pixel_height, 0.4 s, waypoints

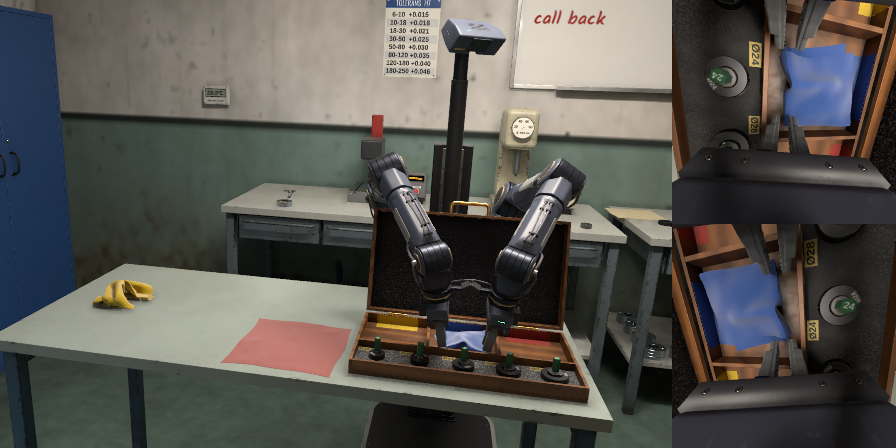R 276 589 1243, 20 96 18, -19 21 -96, 13. L 382 588 1223, -11 96 24, 19 -21 96, 13. Base. Camera 636, 1 24 97, 100 -3 0

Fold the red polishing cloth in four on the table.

R441330074489500502500 L488334076489500502504 B500500500
